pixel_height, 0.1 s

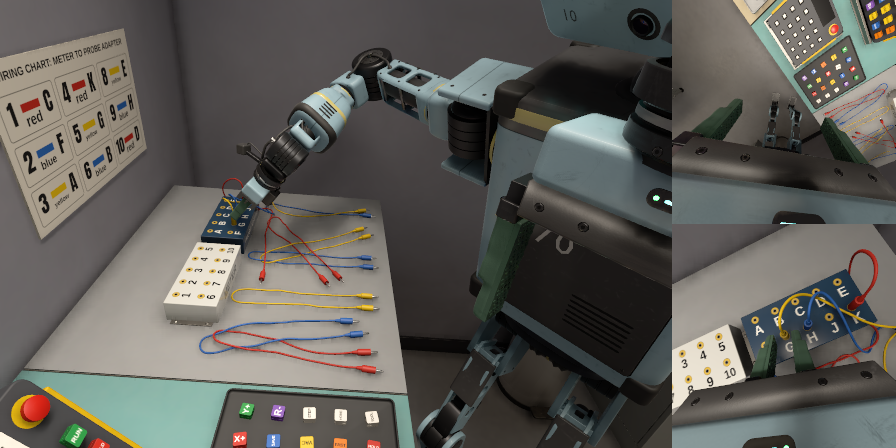R -201 502 836, -58 80 15, 24 -1 97, 22. L 151 171 147, 0 100 0, -63 -1 78, 110. Base. Camera 587, 4 53 85, 100 -7 0

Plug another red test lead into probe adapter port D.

R243196127496507486500 L589359417500500500500 B500500500
